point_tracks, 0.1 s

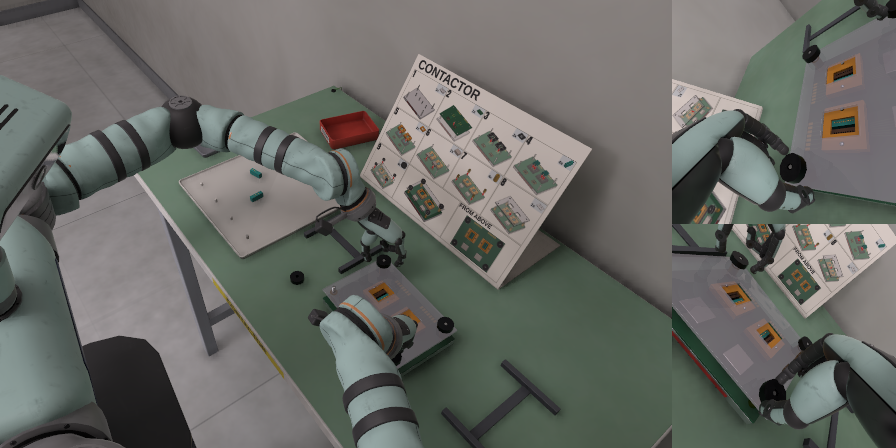R 91 206 824, 1 71 71, 75 -47 46, 12, tips 13 22 105, 13 56 105, 5 37 53. L 88 66 970, 0 71 71, -97 -16 17, 27, tips 13 -12 105, 12 -66 106, 6 -36 62. Base. Camera 1647, 0 -71 -70
0: (398.3, 308.7, 0.738)
1: (385.2, 359.3, 0.816)
2: (399.4, 347.4, 0.831)
3: (0.013, 0.022, 0.105)
4: (0.013, 0.056, 0.105)
5: (0.005, 0.037, 0.053)
10: (386.6, 212.0, 0.886)
11: (369.9, 256.4, 0.974)
12: (394.9, 260.9, 0.966)
13: (0.013, -0.012, 0.105)
14: (0.012, -0.066, 0.106)
15: (0.006, -0.036, 0.062)
base: (0.000, 0.000, 0.000)

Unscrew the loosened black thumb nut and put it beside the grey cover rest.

0: (398.1, 308.5, 0.738)
1: (387.8, 357.0, 0.819)
2: (396.5, 349.4, 0.828)
3: (0.014, 0.036, 0.101)
4: (0.015, 0.043, 0.101)
10: (386.5, 212.0, 0.886)
11: (369.8, 256.3, 0.975)
12: (395.0, 260.8, 0.966)
